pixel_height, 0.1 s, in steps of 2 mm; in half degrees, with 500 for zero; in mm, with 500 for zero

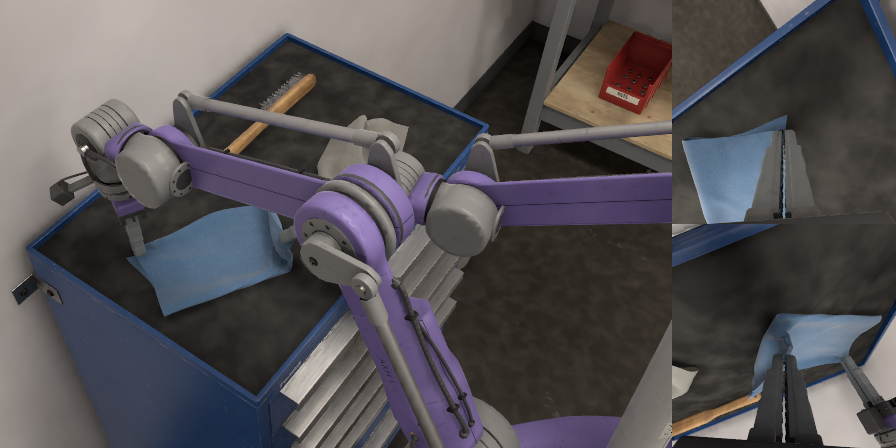R -46 945 768, -57 77 28, -74 -35 -57, 2. L -281 985 775, 0 100 0, -44 0 90, 2. Camera 1974, 2 77 64, 100 -2 0

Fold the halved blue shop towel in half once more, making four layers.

R289234515500500500498 L131250495500500500498
